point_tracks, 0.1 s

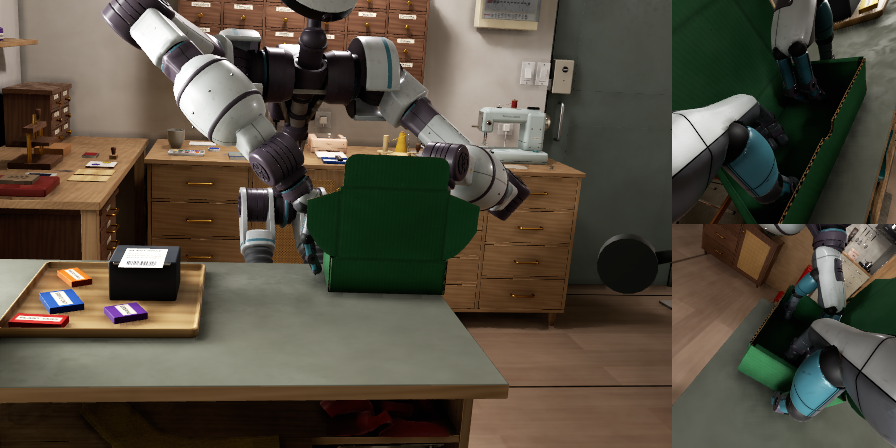R -15 87 1587, -6 97 24, 100 3 9, 32, tips 22 34 152, 30 86 154, 6 87 154. L 145 98 1613, -6 97 24, 50 -18 85, 56, tips 22 -20 153, 30 -96 155, 6 -96 154. Base. Camera 1361, 6 -97 -24
0: (331.1, 208.5, 1.559)
1: (315.3, 264.8, 1.585)
2: (340.5, 265.5, 1.590)
3: (0.022, 0.034, 0.152)
4: (0.030, 0.086, 0.154)
5: (0.006, 0.087, 0.154)
10: (408.6, 214.0, 1.585)
11: (411.6, 265.6, 1.645)
12: (396.1, 273.9, 1.581)
13: (0.022, -0.020, 0.153)
14: (0.030, -0.096, 0.155)
15: (0.006, -0.096, 0.154)
base: (0.000, 0.000, 0.000)

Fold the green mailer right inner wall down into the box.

0: (330.5, 209.1, 1.558)
1: (316.9, 265.4, 1.585)
2: (337.5, 266.0, 1.589)
3: (0.022, 0.039, 0.151)
4: (0.030, 0.079, 0.153)
5: (0.006, 0.084, 0.154)
10: (408.1, 216.9, 1.585)
11: (411.3, 268.2, 1.646)
12: (396.0, 276.8, 1.583)
14: (0.029, -0.096, 0.154)
